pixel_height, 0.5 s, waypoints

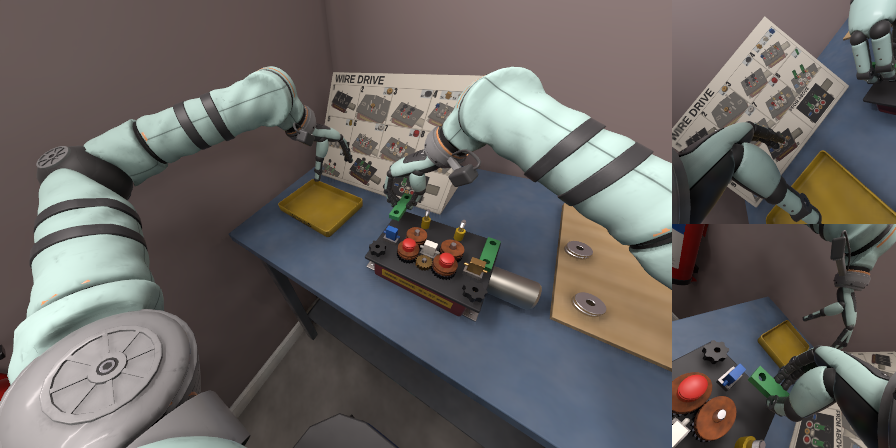R 93 295 339, 0 100 -1, -81 1 59, 15, tips 13 26 104, 20 54 105, 6 54 105. L -42 273 464, 0 100 0, -73 0 -69, 81, tips 13 10 103, 20 -89 104, 5 -90 105. Base. Camera 415, -9 70 71, 99 13 0

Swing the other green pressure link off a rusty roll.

R397214083501501500485t501513496i499494498m499493497 L333166142t500500500i500500500m500500500 B500500500
